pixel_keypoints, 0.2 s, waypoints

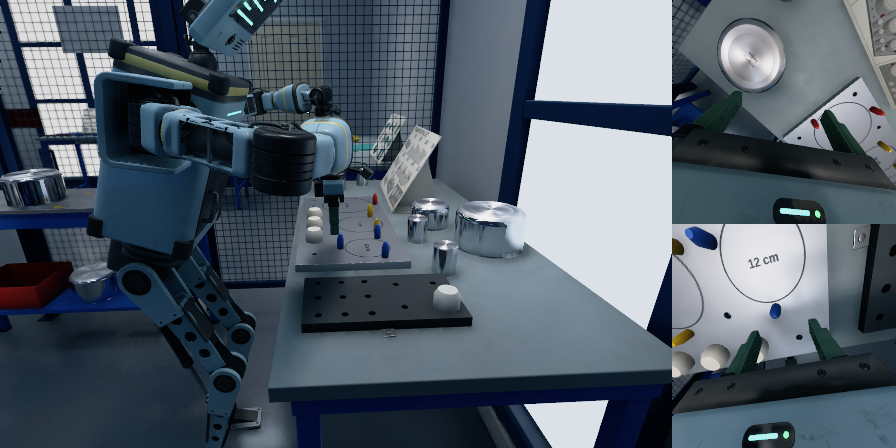R -5 1 916, 3 94 34, 5 34 -94, 66. L -26 -302 1466, 15 89 44, 61 27 -75, 110. Base. Camera 406, -1 -94 -34

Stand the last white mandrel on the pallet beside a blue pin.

R511436451510499455513518451 L488343500
